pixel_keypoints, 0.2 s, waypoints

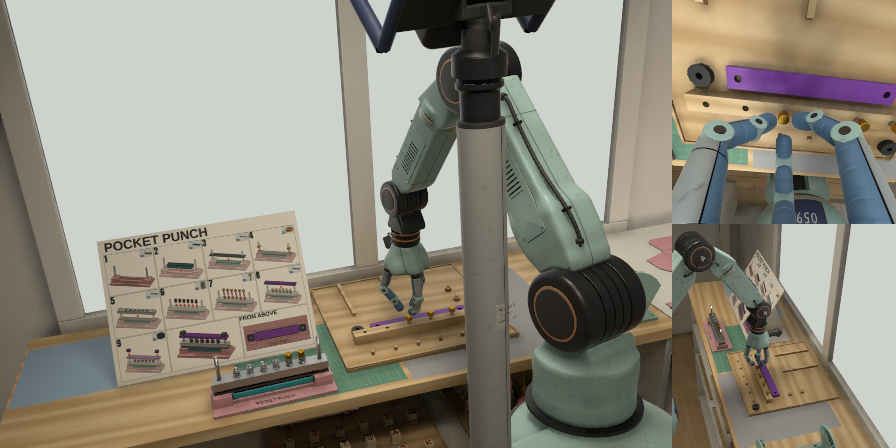R 155 175 1409, 8 92 38, 98 -1 -18, 19, tips 0 -17 146, 16 9 147, -15 8 146. Base. Camera 787, -7 -92 -38

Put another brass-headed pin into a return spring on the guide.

R569555504564630503579631504t500500500i500500500m500499500 B500500500
